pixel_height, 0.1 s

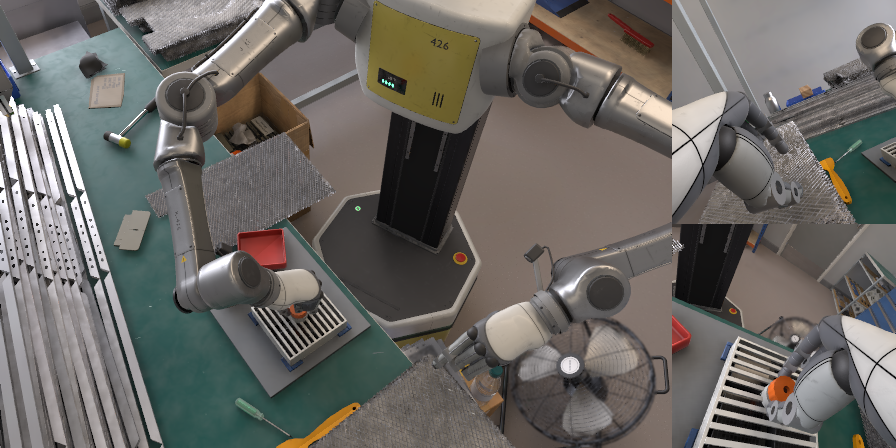R -50 955 482, -1 100 1, 92 0 39, 15, tips 15 29 134, 18 72 135, 7 49 68, -11 47 60. L 196 807 324, -52 85 -7, 70 47 54, 22, tips 14 -24 134, 17 -78 136, 7 -47 80, -11 -43 71. Base. Camera 1026, 2 82 58, 100 -2 0

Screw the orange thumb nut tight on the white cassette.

R297306072500500500485t501511498i500490498m500500500r500499500 L449356219500500500501t500500500i500500500m499500500r500500500 B500500500
